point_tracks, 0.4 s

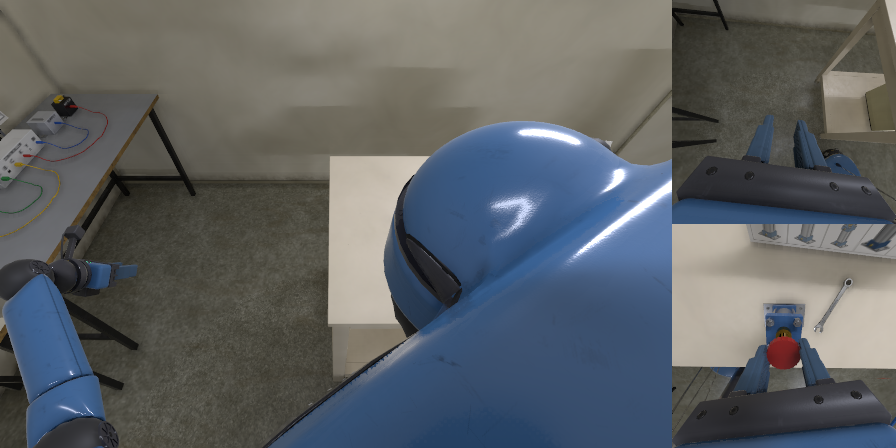R 537 -9 840, -1 62 79, 98 -14 13, 42. L -521 112 762, 9 6 99, 99 12 -10, 30. Base. Head -48 52. Camera 877, 0 -62 -79
0: (559.2, 188.7, 0.745)
1: (522.9, 221.5, 0.836)
2: (543.5, 218.2, 0.844)
10: (78.4, 273.7, 0.643)
11: (132.5, 270.1, 0.759)
12: (113.6, 267.3, 0.764)
base: (0.000, 0.000, 0.000)
head: (-0.839, 0.908)

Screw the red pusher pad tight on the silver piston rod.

0: (559.0, 193.6, 0.753)
1: (523.9, 222.7, 0.851)
2: (544.1, 225.1, 0.845)
10: (79.0, 273.6, 0.644)
11: (132.9, 270.0, 0.761)
12: (114.1, 267.2, 0.766)
head: (-0.837, 0.908)
